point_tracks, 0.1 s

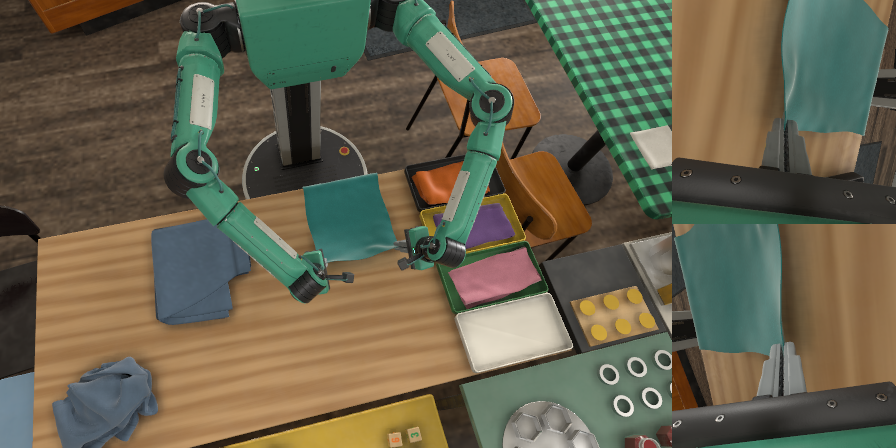R -37 111 1295, 15 -15 98, 19 97 12, 2. L 182 62 1320, -44 -3 90, -19 -97 -12, 2. Base. Camera 1293, 3 -41 -91
0: (313.7, 273.4, 1.178)
1: (321.3, 258.6, 1.293)
2: (322.8, 266.0, 1.296)
10: (423.6, 247.6, 1.213)
11: (397.3, 240.9, 1.319)
12: (398.7, 248.2, 1.321)
base: (0.000, 0.000, 0.000)

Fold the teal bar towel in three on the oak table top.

0: (315.9, 285.8, 1.177)
1: (323.7, 271.1, 1.294)
2: (325.3, 278.8, 1.296)
10: (426.5, 259.8, 1.212)
11: (400.0, 253.3, 1.318)
12: (401.5, 261.0, 1.320)
